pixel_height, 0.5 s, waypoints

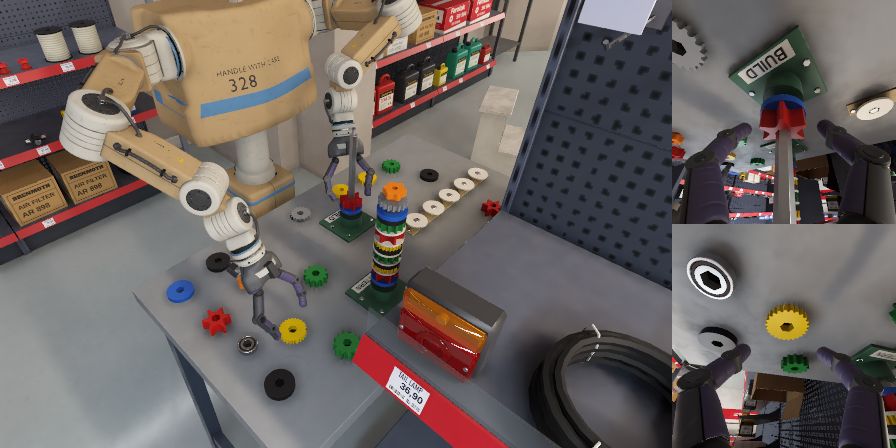R -89 697 537, 43 87 -25, 50 0 87, 74, tips 0 -46 146, 0 45 147. L 42 657 901, 12 88 -46, 96 1 27, 74, tips 0 46 146, 0 -45 147. Base. Camera 754, 0 65 76, 100 -1 0

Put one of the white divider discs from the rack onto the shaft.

R288315057500500500499t500500500 L344171128500500500501t500500500i500500500
